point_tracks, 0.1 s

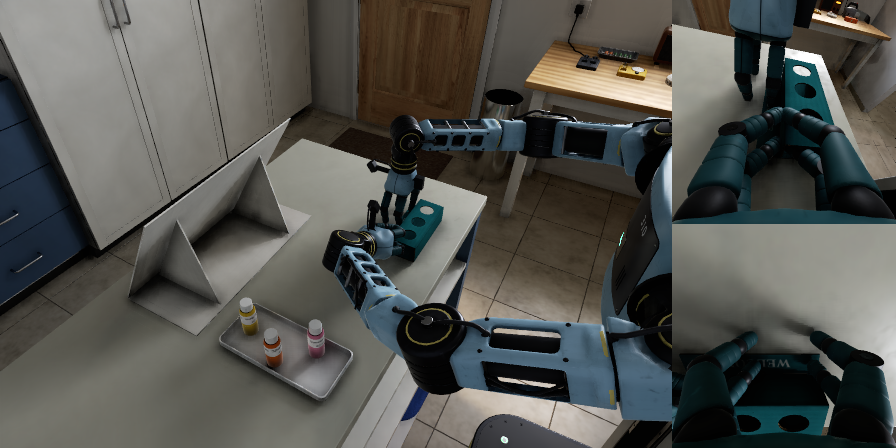R 157 -28 1173, 1 76 65, 51 -56 65, 54, tips 19 -35 131, 19 35 131, -19 35 131, -19 -35 131. L 130 27 1070, 53 -12 84, 84 19 -51, 0, tips 19 3 131, 19 -6 131, -19 -8 130, -19 5 129. Base. Camera 757, -1 -76 -65
0: (401.8, 171.7, 1.095)
1: (391.5, 220.0, 1.149)
2: (404.0, 203.8, 1.197)
3: (0.019, -0.035, 0.131)
4: (0.019, 0.035, 0.131)
5: (-0.019, 0.035, 0.131)
6: (-0.019, -0.035, 0.131)
10: (367.2, 243.1, 0.969)
11: (396.1, 235.8, 1.065)
12: (388.1, 234.1, 1.075)
13: (0.019, 0.003, 0.131)
14: (0.019, -0.006, 0.131)
15: (-0.019, -0.008, 0.130)
16: (-0.019, 0.005, 0.129)
base: (0.000, 0.000, 0.000)

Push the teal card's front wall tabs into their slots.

0: (401.8, 175.6, 1.104)
1: (391.4, 223.3, 1.157)
2: (403.8, 207.1, 1.206)
5: (-0.019, 0.035, 0.133)
6: (-0.019, -0.034, 0.132)
10: (366.2, 242.9, 0.971)
11: (395.1, 235.9, 1.067)
12: (387.2, 234.2, 1.077)
13: (0.019, -0.020, 0.115)
14: (0.019, 0.028, 0.105)
15: (-0.019, 0.026, 0.106)
16: (-0.019, -0.026, 0.107)
